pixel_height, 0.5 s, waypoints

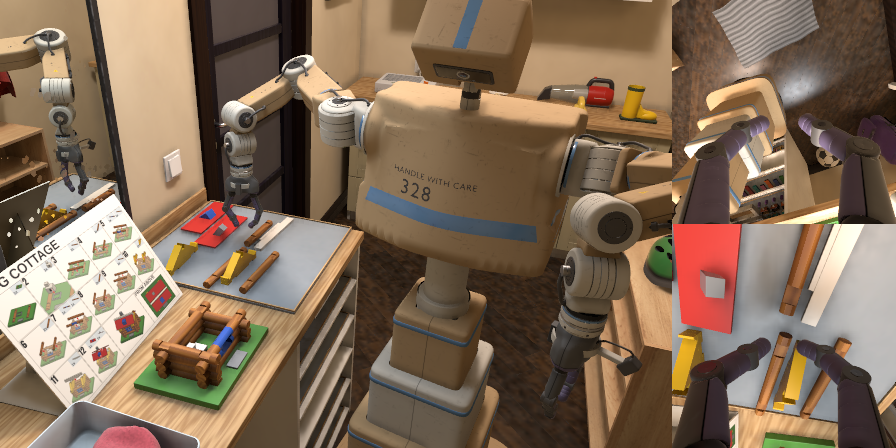R -238 746 1372, -1 100 -3, 99 0 -13, 25, tips 0 -21 146, 0 21 146. L 360 634 617, 0 100 0, -68 0 -73, 29, tips 0 23 146, 0 -22 147. Base. Camera 841, 1 48 88, 100 -3 0

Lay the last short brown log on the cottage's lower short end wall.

R257222052504527499499t500500500i500499500 L556400208500500500501t500500500i500500500
